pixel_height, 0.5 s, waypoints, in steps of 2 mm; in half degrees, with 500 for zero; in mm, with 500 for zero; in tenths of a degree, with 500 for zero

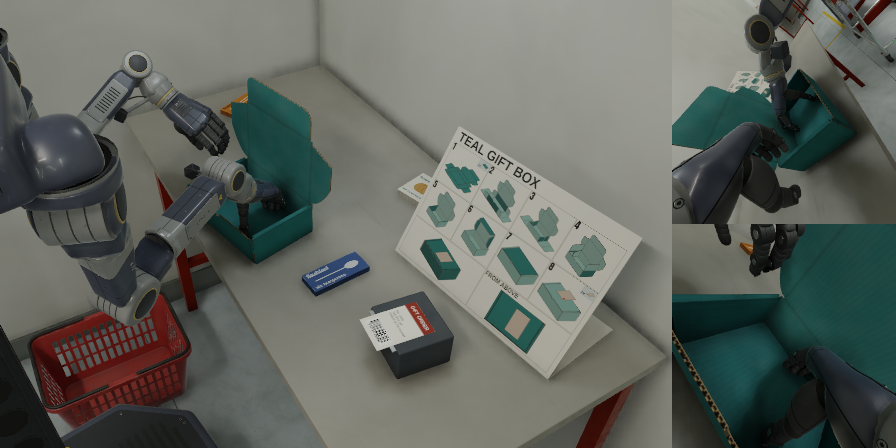R -184 959 1118, 2 100 2, 41 -2 91, 90, tips 14 -8 124, 21 98 125, 3 96 125, -13 100 122, -28 100 105. L -303 862 1252, 34 93 17, -74 14 66, 50, tips 15 -14 124, 21 -80 125, 4 -79 125, -13 -80 121, -27 -82 109. Base. Camera 1774, 0 66 75, 100 0 0

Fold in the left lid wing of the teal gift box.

R256223401499499501498t501504501m501503501r500499500l500500500 L203131453468485505499t500500500i500499500m500500500r500500500l500500500 B500500500
